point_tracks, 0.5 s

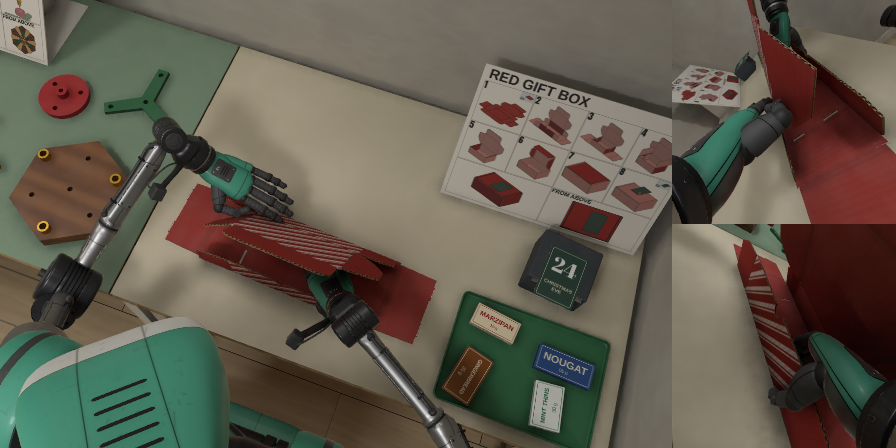R -29 150 1254, -3 36 93, -39 -86 32, 56, tips 16 15 124, 21 87 125, 4 84 125, -12 77 122, -27 79 109. L -193 -41 1288, 8 36 93, -92 -33 21, 48, tips 40 -86 63, 26 -144 97, 4 -154 102, -17 -145 97, -40 -123 85. Base. Camera 1226, 2 -40 -92
0: (321.2, 282.0, 1.142)
1: (327.7, 316.1, 1.242)
2: (313.1, 281.8, 1.266)
3: (0.016, 0.015, 0.124)
4: (0.021, 0.087, 0.125)
5: (0.004, 0.084, 0.125)
6: (-0.012, 0.077, 0.122)
7: (-0.027, 0.079, 0.109)
10: (226.3, 177.7, 1.176)
11: (225.8, 197.5, 1.295)
12: (255.4, 208.4, 1.281)
13: (0.040, -0.086, 0.063)
14: (0.026, -0.144, 0.097)
15: (0.004, -0.154, 0.102)
16: (-0.017, -0.145, 0.097)
17: (-0.040, -0.123, 0.085)
base: (0.000, 0.000, 0.000)

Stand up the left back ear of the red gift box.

0: (321.4, 284.7, 1.158)
1: (328.4, 320.3, 1.254)
2: (314.3, 287.4, 1.281)
3: (0.015, 0.013, 0.124)
4: (0.021, 0.083, 0.125)
5: (0.004, 0.081, 0.125)
6: (-0.012, 0.078, 0.122)
7: (-0.028, 0.079, 0.109)
10: (225.3, 183.2, 1.183)
11: (225.0, 202.7, 1.301)
12: (254.6, 213.8, 1.286)
13: (0.040, -0.086, 0.062)
14: (0.029, -0.145, 0.094)
15: (0.004, -0.154, 0.101)
